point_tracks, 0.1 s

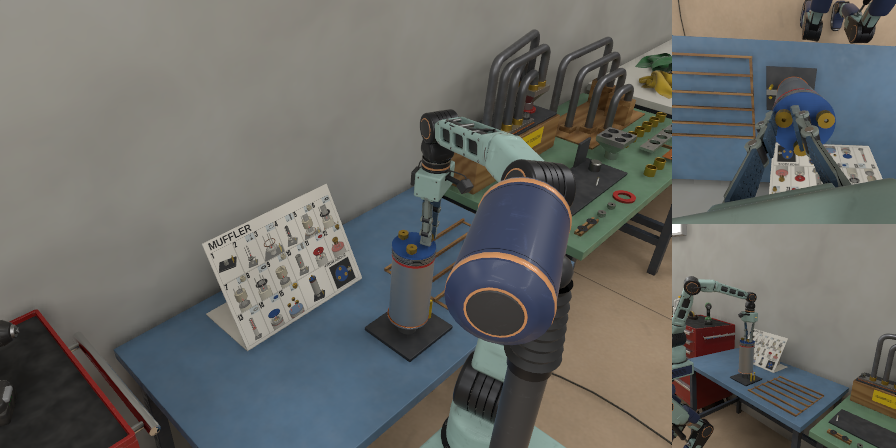R 222 23 1434, 1 82 57, -48 50 -72, 23. Base. Camera 1144, 0 -82 -57
0: (432.3, 189.8, 1.366)
1: (431.3, 228.1, 1.449)
2: (424.5, 237.4, 1.419)
base: (0.000, 0.000, 0.000)

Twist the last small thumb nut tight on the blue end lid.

0: (432.1, 190.1, 1.366)
1: (432.9, 230.8, 1.442)
2: (422.8, 235.2, 1.427)
